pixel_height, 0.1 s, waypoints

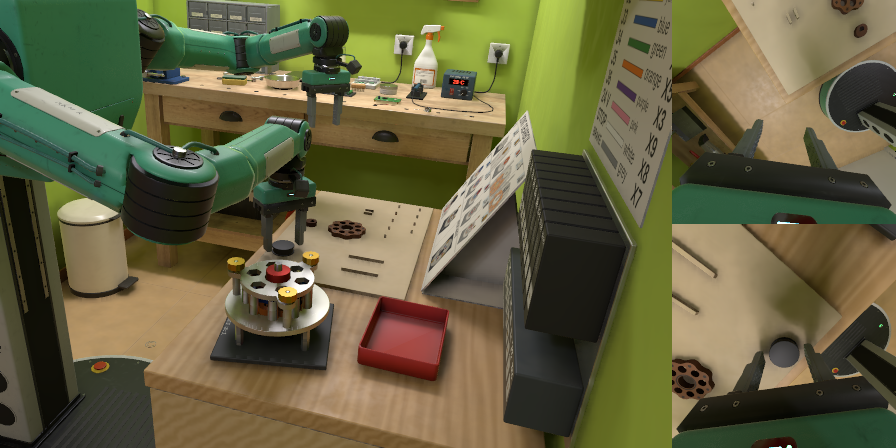R -74 472 967, 0 100 0, -84 0 -54, 58. L -10 320 1340, 0 100 0, -84 0 -54, 60. Camera 503, 2 41 91, 100 -6 0

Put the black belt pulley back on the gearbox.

R282244023500501500500 L323120184500501500501
